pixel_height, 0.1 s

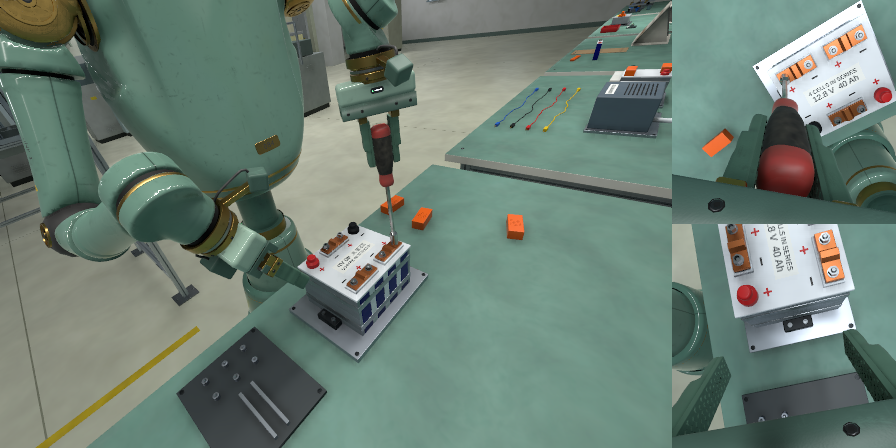R -137 304 346, 34 86 37, 73 0 -68, 94. L 48 201 471, 6 100 -5, -100 5 -8, 29. Base. Camera 504, -9 57 82, 99 15 0

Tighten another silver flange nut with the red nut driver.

R278265200 L382153306499494501490
